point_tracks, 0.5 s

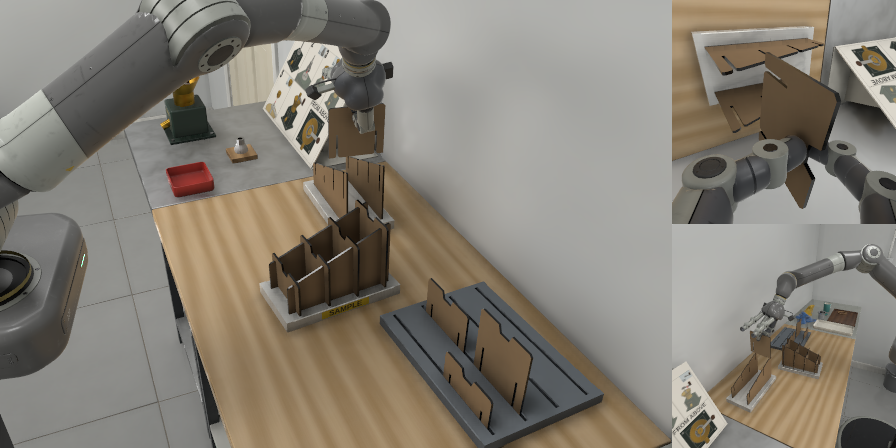R 47 -211 1352, 3 43 90, -29 -86 42, 0, tips 0 6 167, 30 126 155, 0 26 177, -30 126 156. Camera 825, -1 -84 -55
0: (358.1, 82.7, 1.243)
1: (359.7, 123.2, 1.347)
2: (356.7, 115.4, 1.356)
3: (0.000, 0.006, 0.167)
4: (0.030, 0.126, 0.155)
5: (0.000, 0.026, 0.177)
6: (-0.030, 0.126, 0.156)

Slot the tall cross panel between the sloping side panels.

0: (357.6, 90.7, 1.292)
1: (356.0, 128.6, 1.397)
2: (352.2, 121.1, 1.405)
3: (0.000, 0.012, 0.164)
5: (0.000, 0.010, 0.172)
